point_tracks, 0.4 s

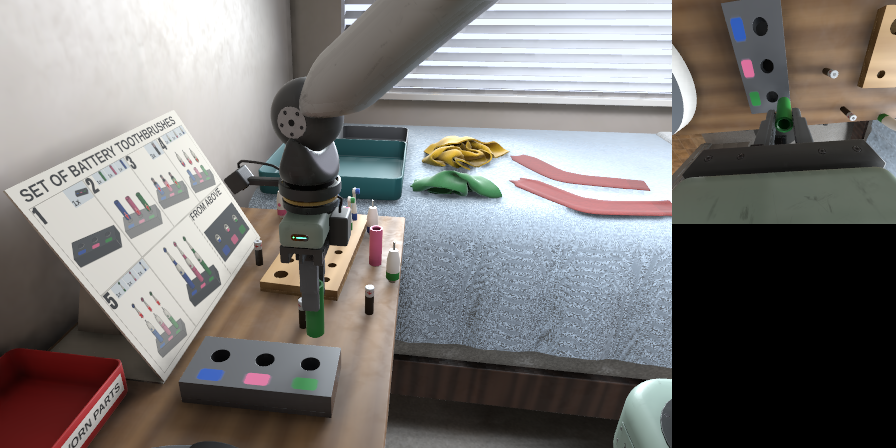R -28 87 615, 1 90 43, 17 -43 89, 23. Base. Camera 467, -1 -90 -43
0: (309.6, 204.1, 0.564)
1: (309.0, 302.2, 0.596)
2: (316.1, 283.3, 0.634)
base: (0.000, 0.000, 0.000)

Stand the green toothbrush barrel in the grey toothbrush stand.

0: (301.7, 226.8, 0.550)
1: (303.4, 320.4, 0.592)
2: (307.0, 310.6, 0.610)
